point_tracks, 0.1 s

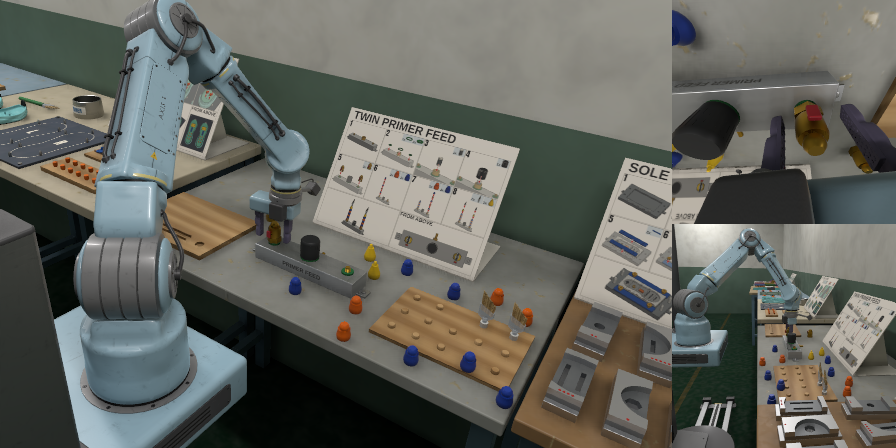R -111 27 1213, -6 88 47, -91 -25 34, 56. Base. Camera 662, 7 -88 -47
0: (285.0, 185.1, 1.156)
1: (299.5, 240.1, 1.200)
2: (268.5, 231.1, 1.226)
base: (0.000, 0.000, 0.000)

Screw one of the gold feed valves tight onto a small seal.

0: (286.9, 184.6, 1.159)
1: (302.4, 238.1, 1.208)
2: (269.1, 231.7, 1.223)
